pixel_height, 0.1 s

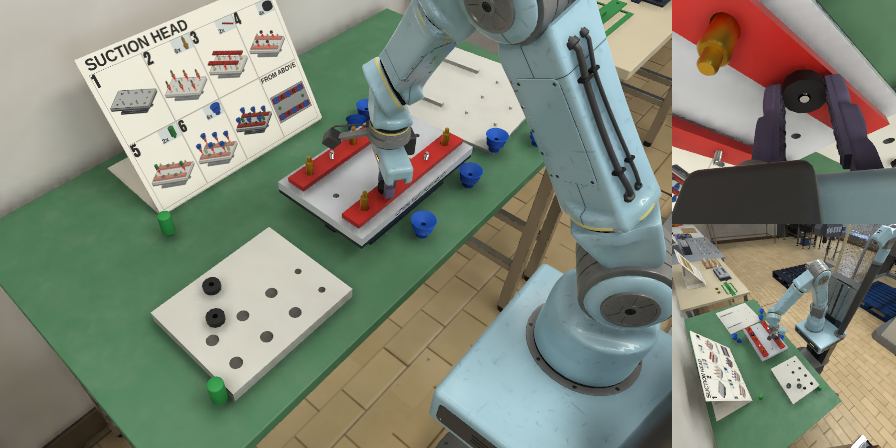R 83 664 723, -1 100 -1, 19 -1 -98, 27. Base. Camera 769, 0 73 68, 100 0 0

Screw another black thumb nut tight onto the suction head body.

R388178103499552500474 B500500500
